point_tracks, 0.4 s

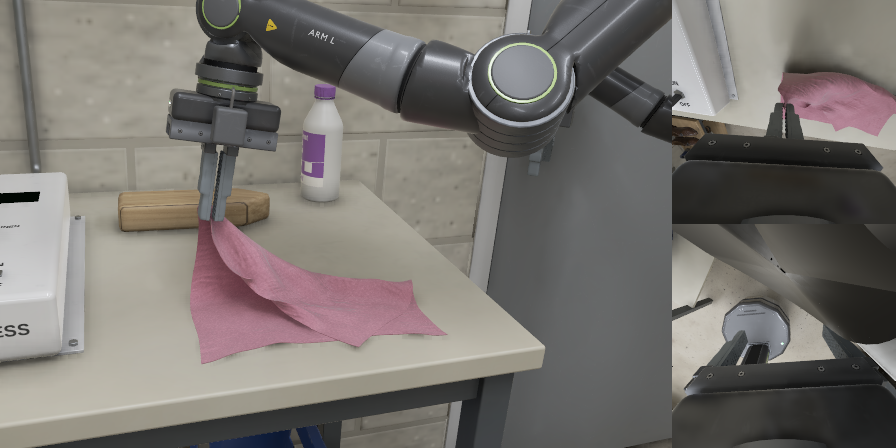R 397 -121 1330, -6 93 37, 44 -31 84, 110. L -135 -17 743, -17 96 23, 93 8 35, 4. Camera 1207, 6 -93 -37
0: (549.4, 99.7, 1.286)
1: (532.2, 169.0, 1.275)
2: (545.1, 153.6, 1.384)
10: (225.4, 97.0, 0.715)
11: (221.8, 208.4, 0.747)
12: (199.8, 206.4, 0.739)

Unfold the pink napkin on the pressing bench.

10: (219.9, 95.2, 0.781)
11: (213.5, 198.5, 0.807)
12: (191.0, 195.3, 0.798)
